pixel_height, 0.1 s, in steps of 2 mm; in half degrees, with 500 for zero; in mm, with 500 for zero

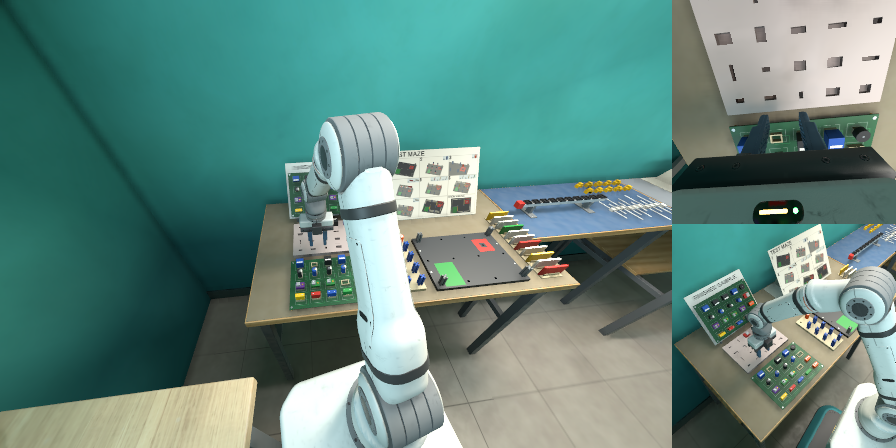R -66 598 571, 0 100 -1, 99 0 11, 38. Camera 1470, 0 67 75, 100 0 0

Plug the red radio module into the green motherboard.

R319230436501500500501
